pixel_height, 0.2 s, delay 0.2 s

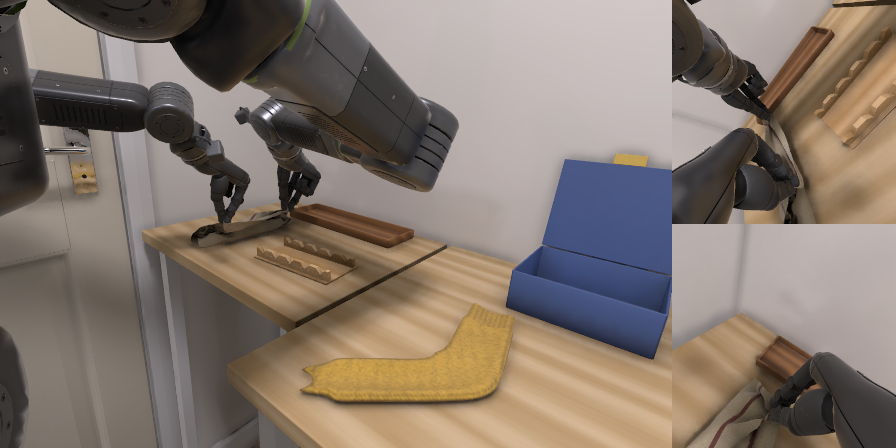R -101 209 813, -21 97 15, 57 0 82, 0, tips 16 38 126, 24 48 125, 8 49 127, -10 43 56, -22 42 51. L -206 209 692, -19 97 18, -67 0 -74, 0, tips 14 -41 125, 23 -45 124, 7 -48 126, -10 -43 56, -22 -41 51. Base. Camera 273, 1 30 95, 100 -3 0

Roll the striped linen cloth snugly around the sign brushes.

R289208052t501519493i497493497m498491495r500500500l500500500 L228222052t502483494i498505498m499507495r500500500l500500500 B500500500
